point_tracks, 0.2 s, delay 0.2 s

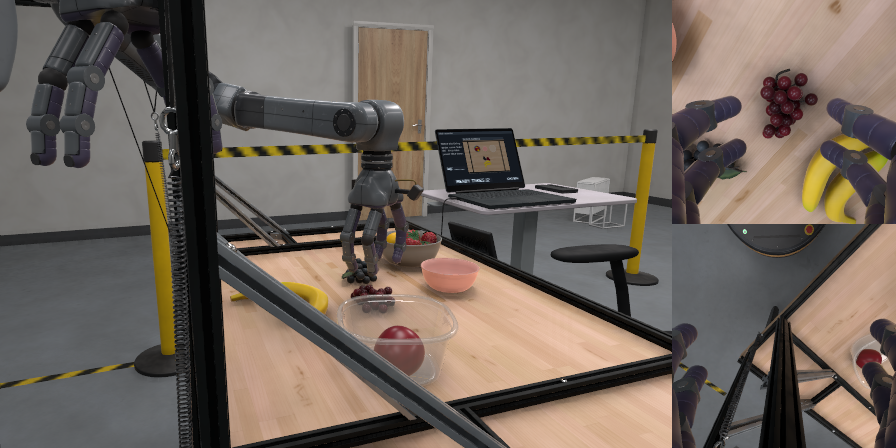R -201 -83 502, 1 98 21, 44 -20 87, 151, tips 22 -87 176, 22 87 176, -22 87 176, -22 -87 176. L 77 69 965, 0 98 21, -57 18 -81, 76, tips 22 47 176, 22 -48 176, -22 -46 176, -22 46 176. Camera 374, -1 -98 -22
0: (127.3, 17.0, 0.476)
1: (60.6, 147.1, 0.427)
2: (196.5, 138.4, 0.577)
3: (0.022, -0.087, 0.176)
4: (0.022, 0.087, 0.176)
5: (-0.022, 0.087, 0.176)
6: (-0.022, -0.087, 0.176)
10: (375.3, 198.0, 0.939)
11: (361.5, 264.2, 0.926)
12: (386.0, 252.7, 1.004)
13: (0.022, 0.047, 0.176)
14: (0.022, -0.048, 0.176)
15: (-0.022, -0.046, 0.176)
16: (-0.022, 0.046, 0.176)

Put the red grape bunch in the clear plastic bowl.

0: (127.5, 17.1, 0.476)
1: (60.8, 147.1, 0.427)
2: (196.6, 138.4, 0.577)
10: (375.9, 219.1, 0.948)
11: (363.8, 285.1, 0.935)
12: (385.4, 271.5, 1.014)
14: (0.022, -0.047, 0.176)
15: (-0.022, -0.048, 0.176)
16: (-0.022, 0.047, 0.176)
